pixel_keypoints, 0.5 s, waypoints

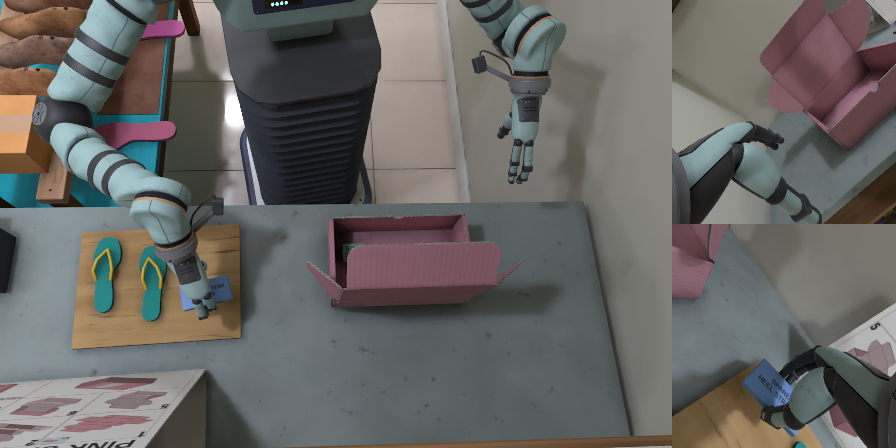R -224 117 908, -4 34 94, 28 90 -32, 39, tips 12 14 104, 17 65 106, 3 66 105. L 304 -120 927, -2 52 85, -7 -85 52, 81, tips 13 11 103, 18 -89 104, 4 -90 105. Base. Camera 981, 4 -34 -94

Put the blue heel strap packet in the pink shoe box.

R458472501461492499461529504t502520495i500484497m500494499 L692325500663365500677431500t500500500i500500500 B500500500
